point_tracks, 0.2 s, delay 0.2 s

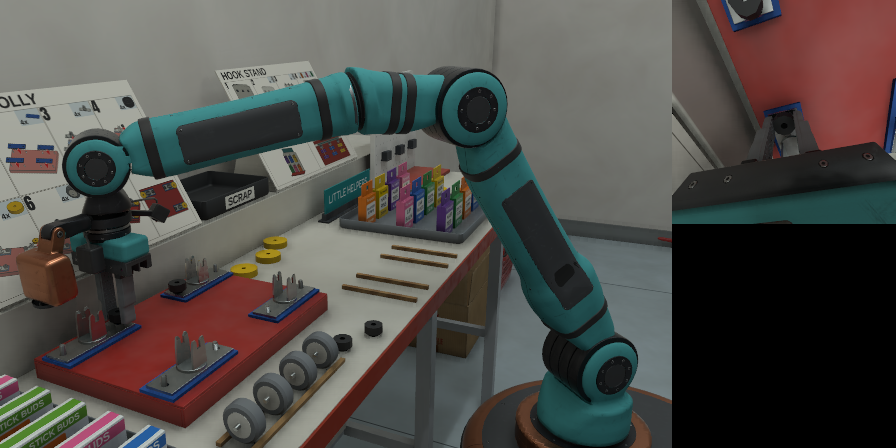R -319 129 911, 2 95 30, 87 13 -47, 27. Base. Camera 447, -2 -95 -30
0: (106.9, 233.4, 0.875)
1: (106.5, 307.9, 0.922)
2: (129.2, 314.1, 0.900)
base: (0.000, 0.000, 0.000)

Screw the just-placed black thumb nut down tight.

0: (105.8, 233.4, 0.874)
1: (96.8, 310.3, 0.914)
2: (136.9, 311.6, 0.907)
